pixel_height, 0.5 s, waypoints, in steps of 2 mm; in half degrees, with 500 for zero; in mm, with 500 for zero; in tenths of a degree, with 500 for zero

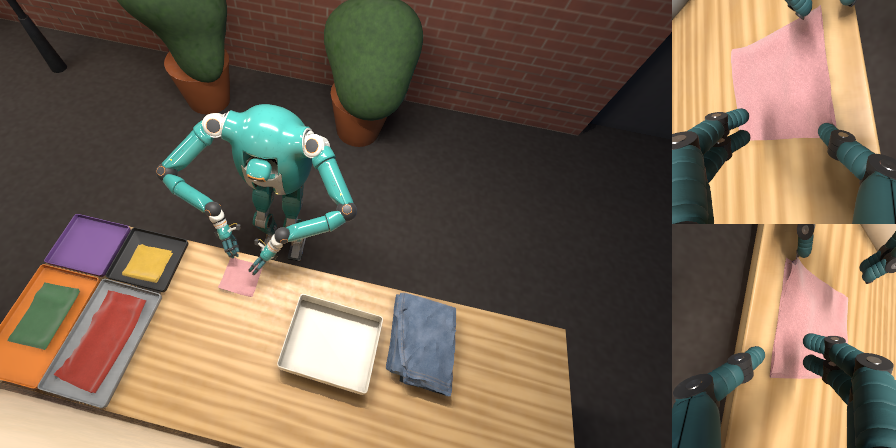R -396 1636 735, 37 73 -57, 0 -61 -79, 36, tips 0 -27 145, 12 26 146, -12 26 146. L -283 1620 657, -54 78 -31, 33 54 78, 66, tips 0 42 145, 12 -41 146, -12 -41 146. Base. Camera 2483, 5 87 48, 100 -5 0

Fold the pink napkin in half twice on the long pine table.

R235251424500500500501t500500500i500500500m500500500 L256267428500500500501t500500500i500500500m500500500 B500500500
